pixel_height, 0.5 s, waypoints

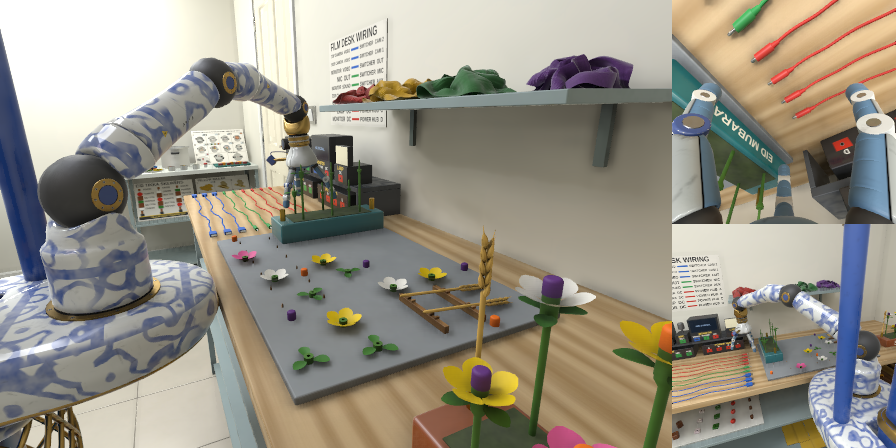R -95 238 1130, 8 100 2, 61 -6 79, 142, tips 0 -82 147, 71 41 147, -71 41 147. Base. Camera 323, -1 28 96, 100 3 0

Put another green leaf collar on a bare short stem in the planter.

R316208045502521500500t500501500i500500500m500499500 B500500500
